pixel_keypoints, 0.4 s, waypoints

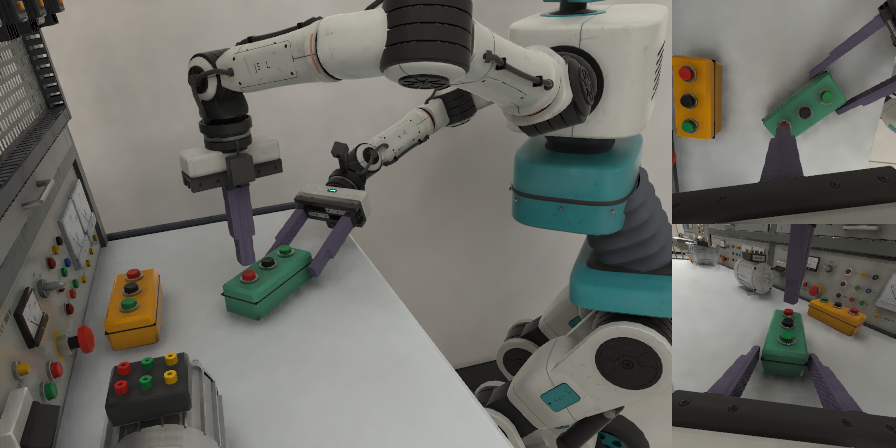R -70 63 955, -46 69 -56, -85 -15 51, 78. L -132 45 846, 7 92 39, 87 -25 42, 0. Camera 1259, -8 -91 -40

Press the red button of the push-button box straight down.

R491481501489565494428544508 L393377475424491487385506466
